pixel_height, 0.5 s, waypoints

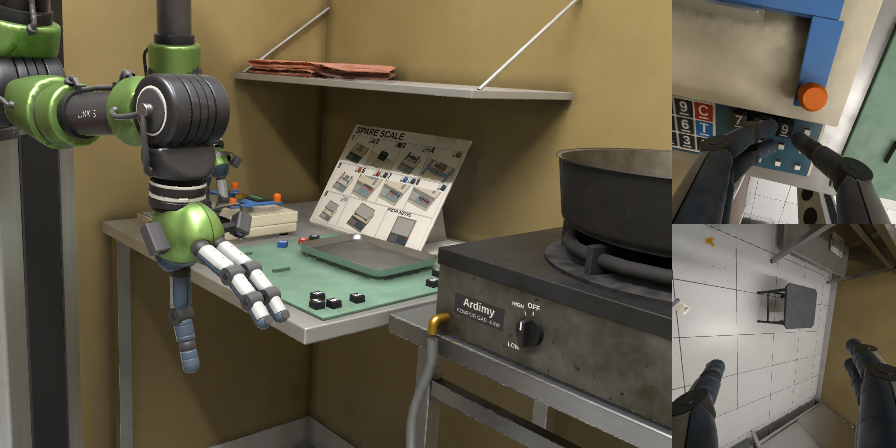R -99 274 692, 45 81 -38, 62 -59 -53, 126, tips 0 -75 146, 12 74 147, -12 74 147. L -280 350 1668, -5 100 5, 71 7 -70, 14, tips 0 16 145, 12 -15 146, -12 -14 146. Base. Camera 423, 1 21 98, 100 -5 0

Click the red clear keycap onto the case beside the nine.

R225336148500500500500t500500500i500500500m500500500 L269210087502461503514t500507500i500493500m500492500 B500500500
